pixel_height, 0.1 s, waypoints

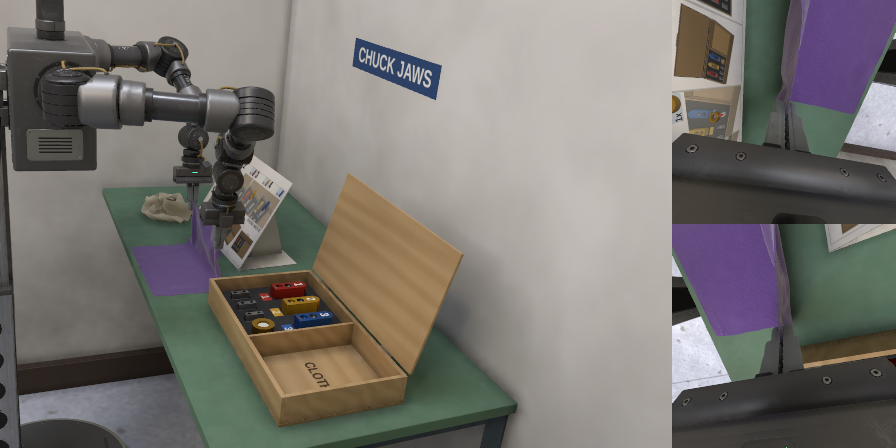R -233 746 1723, -8 99 14, 91 2 42, 2. L -355 745 1989, 6 99 -16, -91 -1 -42, 2. Base. Camera 880, 4 35 93, 99 -12 0

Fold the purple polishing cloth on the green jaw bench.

R208245128501500499498 L183207129501500499499 B500500500
